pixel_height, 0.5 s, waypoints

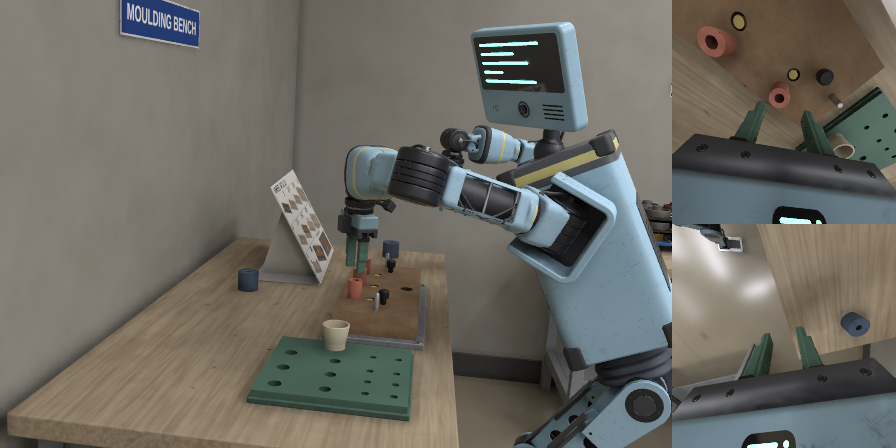R 367 348 2126, 1 100 0, -98 1 20, 33. L 68 396 1548, 0 100 1, 36 1 -93, 51. Base. Camera 519, 1 19 98, 100 -6 0

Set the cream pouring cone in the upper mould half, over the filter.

R448207171 L347273130500520500522
